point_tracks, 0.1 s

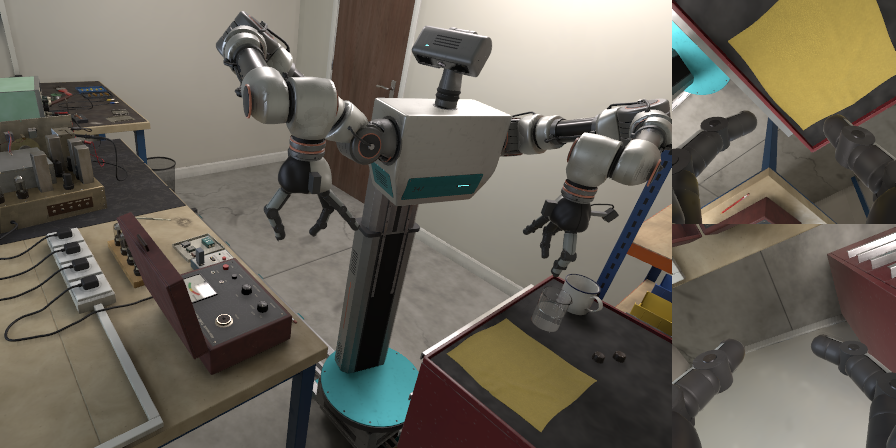R -66 11 807, -11 87 48, 92 -10 39, 46, tips 0 -37 145, 23 101 130, 0 27 145, -23 101 130. L 460 74 941, -11 87 48, -7 47 -88, 46, tips 0 37 145, 23 -100 131, 0 -26 145, -23 -100 131. Base. Camera 1682, 11 -87 -48
0: (304.3, 168.3, 0.749)
1: (281.8, 230.7, 0.794)
2: (315.7, 227.0, 0.820)
3: (0.000, -0.037, 0.145)
4: (0.023, 0.101, 0.130)
5: (0.000, 0.027, 0.145)
6: (-0.023, 0.101, 0.130)
10: (570.2, 208.0, 0.883)
11: (555.4, 266.3, 0.912)
12: (544.3, 249.6, 0.970)
13: (0.000, 0.037, 0.145)
14: (0.023, -0.100, 0.131)
15: (0.000, -0.026, 0.145)
16: (-0.023, -0.100, 0.131)
base: (0.000, 0.000, 0.000)

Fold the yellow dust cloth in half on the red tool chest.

0: (304.3, 168.3, 0.749)
1: (280.8, 230.8, 0.794)
2: (316.6, 226.9, 0.821)
3: (0.000, -0.035, 0.145)
4: (0.023, 0.102, 0.129)
5: (0.000, 0.033, 0.146)
6: (-0.023, 0.102, 0.129)
10: (573.3, 217.9, 0.892)
11: (561.9, 276.3, 0.918)
12: (545.1, 257.9, 0.979)
13: (0.000, 0.035, 0.145)
14: (0.023, -0.103, 0.128)
15: (0.000, -0.033, 0.146)
16: (-0.023, -0.103, 0.128)
